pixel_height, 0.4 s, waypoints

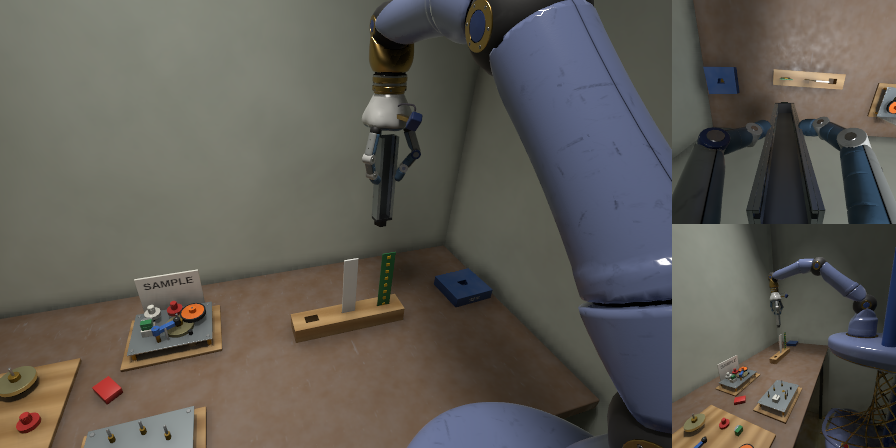R 97 268 666, 2 100 -6, -99 3 16, 27, tips 0 -25 146, 23 14 145, -10 6 145. Base. Camera 586, 1 50 87, 100 -2 0

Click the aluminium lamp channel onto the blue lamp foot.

R448192268502500500485t501526487i471478479m519488487
